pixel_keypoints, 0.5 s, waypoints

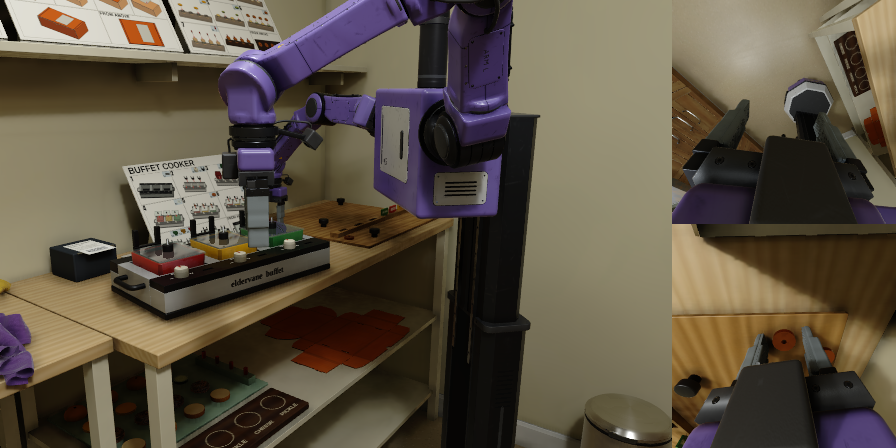R -222 -10 1937, -1 97 23, -91 -11 41, 50. L -118 8 817, -1 97 24, -19 -23 95, 94. Base. Camera 472, 1 -97 -24

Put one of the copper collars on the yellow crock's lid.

R436444500441495503431494497 L418386500 B500500500
